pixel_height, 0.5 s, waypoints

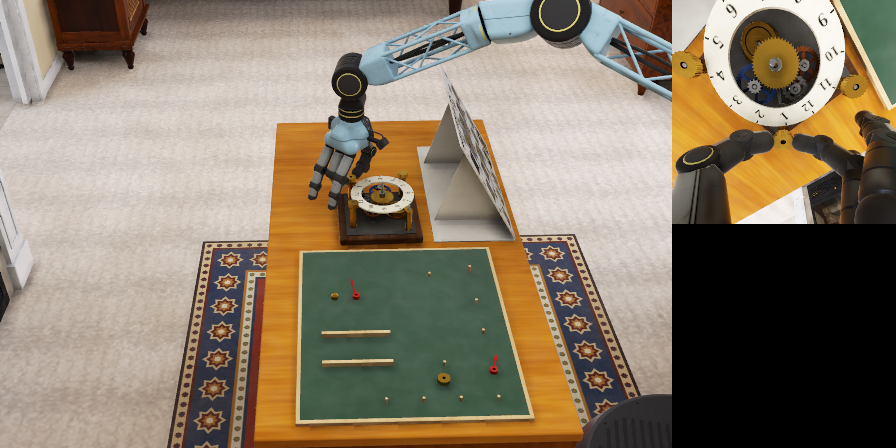R 24 1112 1629, -1 100 0, -65 -1 -76, 21, tips 0 -24 158, 30 100 173, 0 20 160, -30 101 174. Camera 1205, -1 61 79, 100 1 0

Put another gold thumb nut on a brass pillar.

R349180090500520500485t500505498i500499500m500492496r500499501
